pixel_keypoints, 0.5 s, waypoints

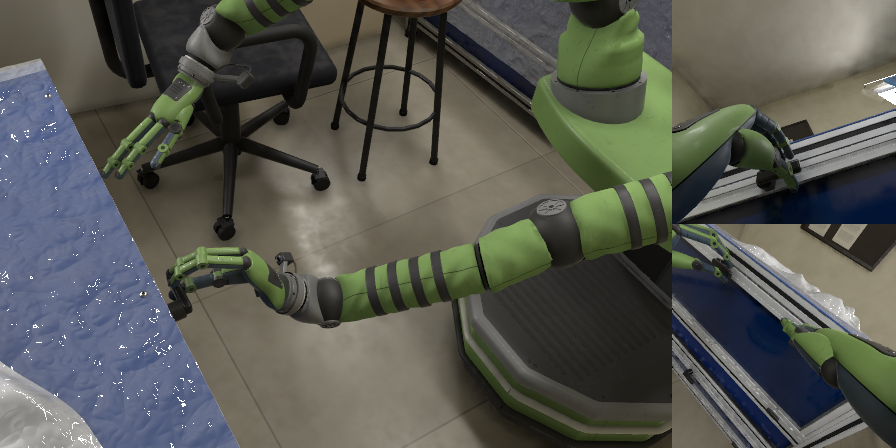R -292 -110 1252, -22 78 59, -59 37 -71, 31, tips 62 122 85, 27 162 112, 4 174 119. L -225 86 1015, -96 16 -22, -8 61 79, 25, tips 13 -18 146, 23 -58 144, 7 -59 143. Camera 1574, 5 -65 -76

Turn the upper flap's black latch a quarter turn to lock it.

R343315500349396502325411499t500500500i500500500m496502497 L425560503346604509342565489t503516499i500484500m500484500
